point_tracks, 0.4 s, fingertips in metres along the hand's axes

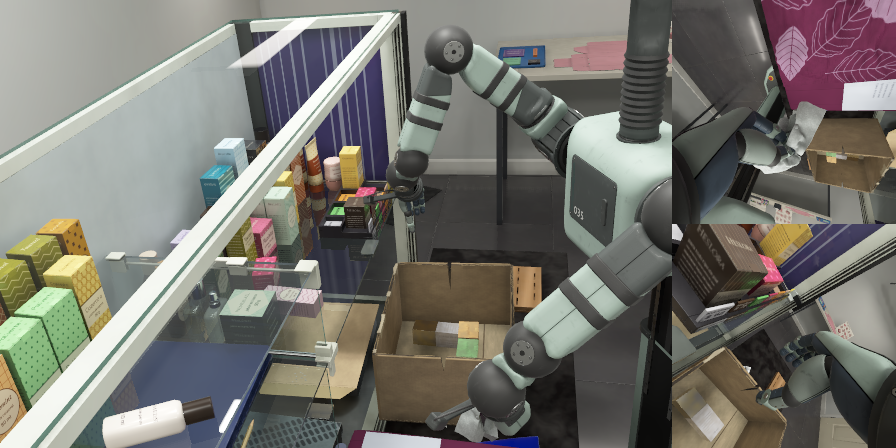R 179 -10 1589, 23 83 52, 13 -55 82, 58, tips 13 4 105, 18 75 106, 3 74 105, -10 75 102. L 224 265 1024, -17 -9 98, -68 -72 -18, 0, tips 8 -38 103, 18 -40 105, 3 -44 108, -10 -38 102. Base. Camera 1093, -11 -88 -46
0: (402.5, 174.5, 1.527)
1: (410.8, 227.9, 1.557)
2: (412.0, 209.8, 1.621)
3 thumb: (0.013, 0.004, 0.105)
4 index: (0.018, 0.075, 0.106)
5 middle: (0.003, 0.074, 0.105)
6 ring: (-0.010, 0.075, 0.102)
10: (517.9, 429.3, 0.906)
11: (479.4, 394.0, 1.022)
12: (487.8, 402.9, 1.026)
13 thumb: (0.008, -0.038, 0.103)
14 index: (0.018, -0.040, 0.105)
15 middle: (0.003, -0.044, 0.108)
16 ring: (-0.010, -0.038, 0.102)
base: (0.000, 0.000, 0.000)

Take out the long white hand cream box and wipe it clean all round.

0: (426.8, 216.7, 1.531)
1: (421.3, 267.5, 1.576)
2: (426.2, 246.4, 1.635)
5 middle: (0.004, 0.075, 0.105)
10: (517.3, 429.7, 0.906)
11: (478.9, 394.4, 1.022)
12: (487.4, 403.2, 1.026)
13 thumb: (0.016, -0.064, 0.089)
14 index: (0.015, -0.024, 0.096)
15 middle: (0.004, -0.029, 0.099)
